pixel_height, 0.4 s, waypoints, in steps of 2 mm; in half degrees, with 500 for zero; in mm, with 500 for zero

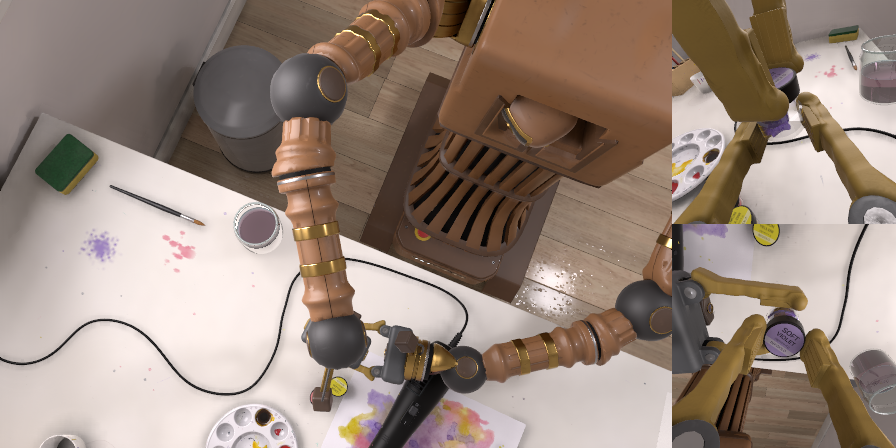R -1 997 8, 0 100 0, -88 -1 47, 31. L -6 1041 8, -97 8 21, 22 0 98, 23. Camera 1910, 0 98 18, 100 0 0

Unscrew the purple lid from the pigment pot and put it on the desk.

R313315454500500500469 L340358435500500500477
